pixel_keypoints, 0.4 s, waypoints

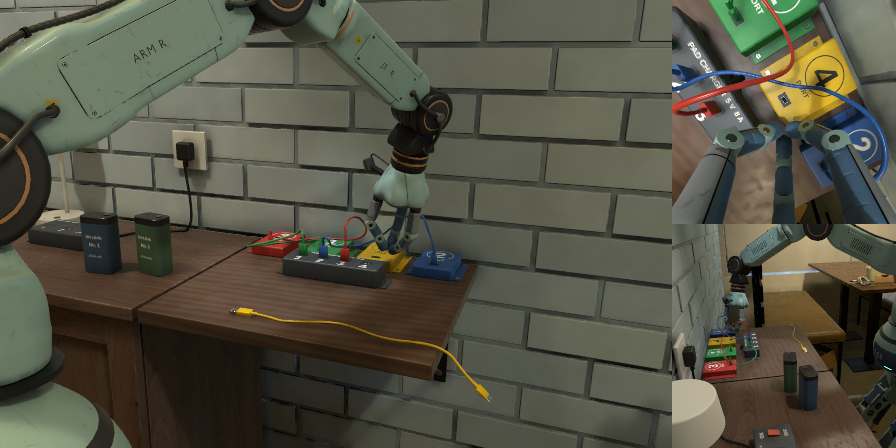R 95 35 1033, -16 87 46, 98 7 19, 5, tips 0 -10 146, 9 5 147, -9 5 147. Base. Camera 1159, 1 -97 -26

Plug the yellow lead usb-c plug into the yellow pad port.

R580418462557512463573515464i500500500m500500500
